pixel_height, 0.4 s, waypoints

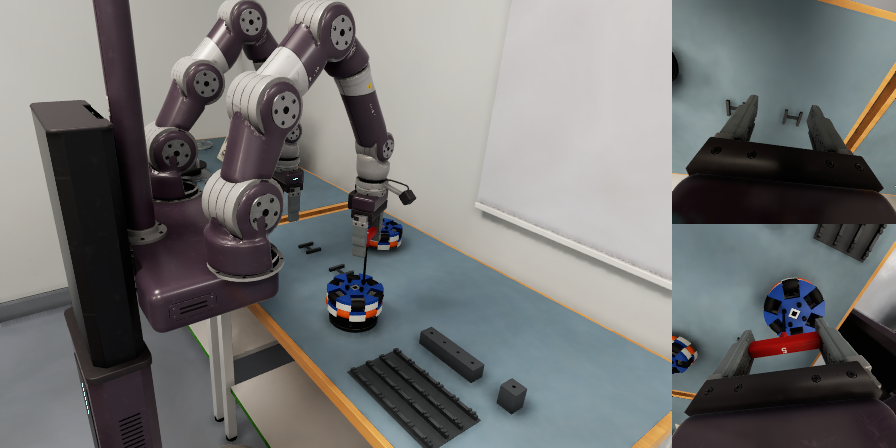R 89 475 966, -1 100 -1, -42 -1 -91, 83. L -115 506 1201, 0 100 0, -57 0 82, 70. Base. Camera 669, 2 41 91, 100 -4 0

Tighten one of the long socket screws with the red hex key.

R366244189500500500490 L285211163 B500500500
